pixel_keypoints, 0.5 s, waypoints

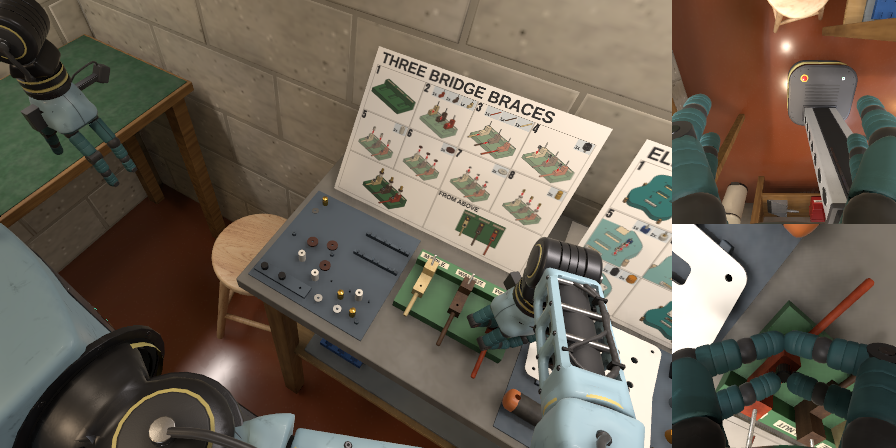R 273 186 694, -3 59 81, -98 13 -13, 0, tips 19 -6 110, 19 7 110, -19 10 109, -19 -10 109. L -404 -112 695, -2 59 81, 86 43 -29, 112, tips 19 66 131, 19 -66 131, -19 -66 131, -19 66 131. Base. Camera 1553, 2 -59 -81

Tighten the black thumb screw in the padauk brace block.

R677611508655666499646652516t500501498i500497497m500494496r500506496 L220308500285421500231376500 B500501500
